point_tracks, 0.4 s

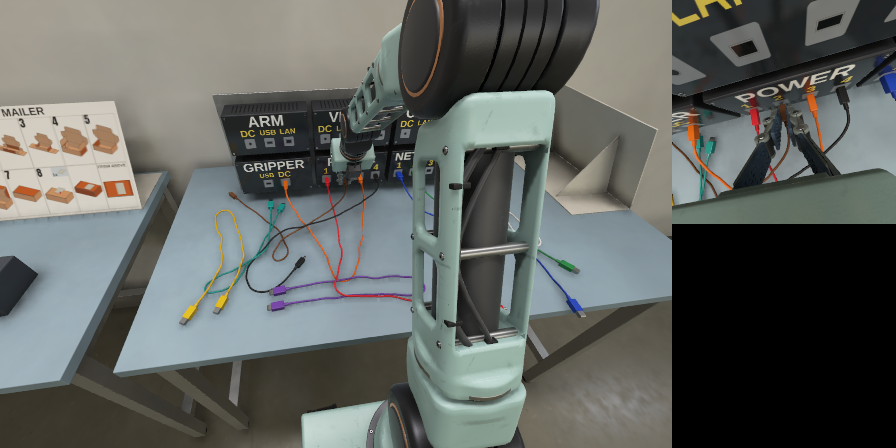R 26 -133 800, -8 22 97, 99 -10 10, 11. Base. Head -8 45. Camera 558, 0 -71 -71
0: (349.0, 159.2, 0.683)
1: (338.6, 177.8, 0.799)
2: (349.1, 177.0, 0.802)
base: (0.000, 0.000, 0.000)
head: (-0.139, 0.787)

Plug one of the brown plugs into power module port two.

0: (348.1, 156.3, 0.695)
1: (339.7, 174.7, 0.811)
2: (346.4, 174.1, 0.812)
head: (-0.140, 0.789)
